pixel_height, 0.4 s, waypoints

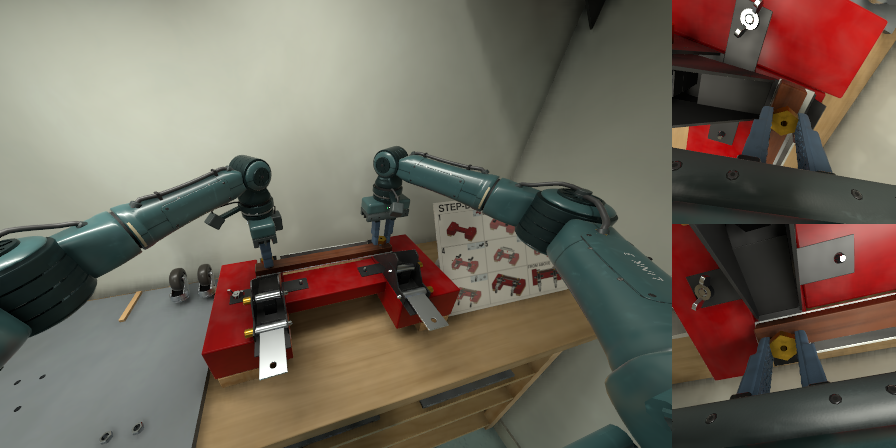R 122 347 500, 0 100 0, -96 0 -28, 24. L -165 346 418, 0 100 0, -42 0 91, 24. Base. Head -15 31. Camera 517, 0 52 86, 100 0 0

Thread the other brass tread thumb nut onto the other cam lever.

R380239165500500500476 L267258167500500500476 B500500500
